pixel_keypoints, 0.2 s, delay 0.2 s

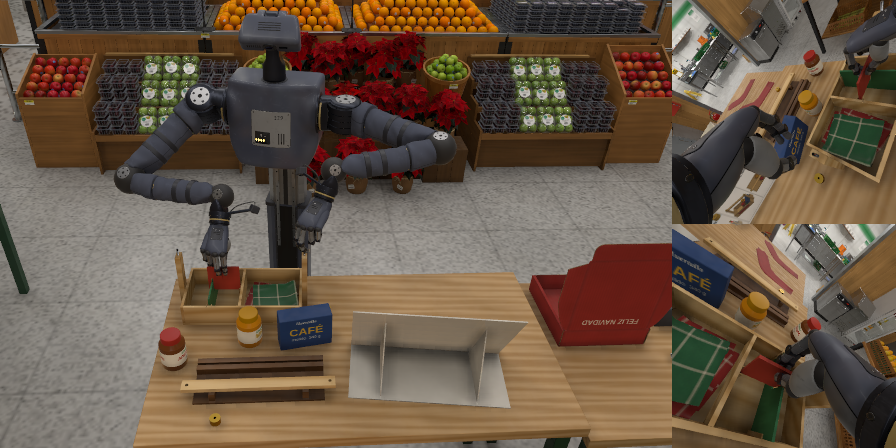R -338 139 1748, -4 86 51, -6 50 -86, 0, tips 15 38 123, 24 51 125, 8 52 125, -10 43 56, -22 41 51. L -80 56 1667, -2 83 56, 55 -45 70, 26, tips 15 -26 125, 24 -67 126, 6 -67 126, -10 -40 66, -21 -39 60. Base. Camera 1231, 2 -83 -56

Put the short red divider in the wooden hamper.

R384518501t507538478i493479488m496483490r500500500l501499501 L471475500475523498468533502t500500500m500500500r500500500l500500500 B500500500
